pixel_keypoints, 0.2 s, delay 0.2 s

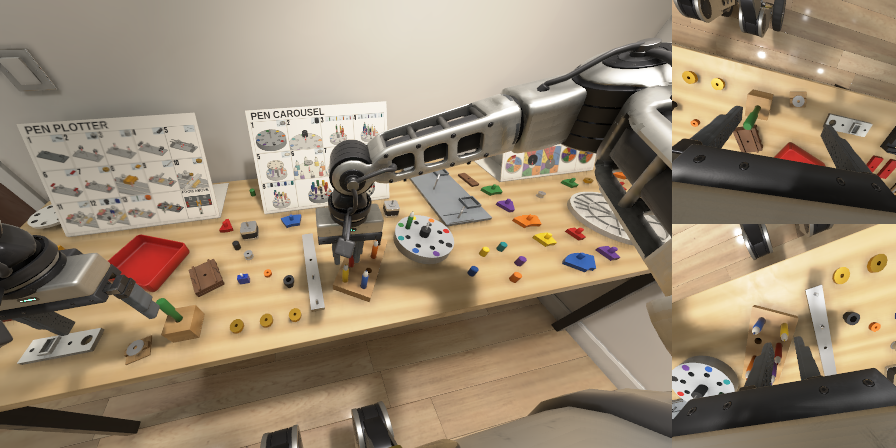R 22 68 463, 0 70 71, -99 8 -8, 29. L -351 144 344, 0 71 71, -98 15 -15, 110. Base. Head -12 45. Camera 1267, 0 -71 -71

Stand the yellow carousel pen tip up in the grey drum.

R511503557 B500500500
